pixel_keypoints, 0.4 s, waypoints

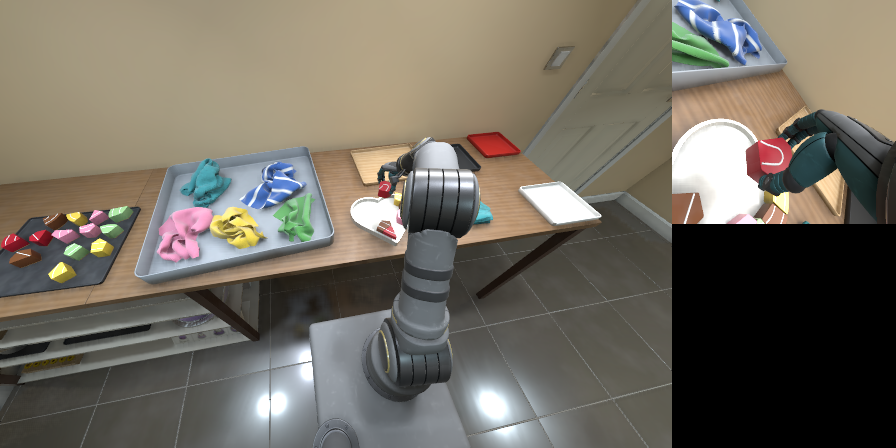R 172 -130 767, 0 62 78, -42 -71 56, 47, tips 12 9 105, 18 69 106, 3 68 106. Base. Head -10 52. Camera 677, 0 -62 -79

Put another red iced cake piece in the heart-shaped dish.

R571414583565460580558447566t501506500i500497500m500498500 B500500500
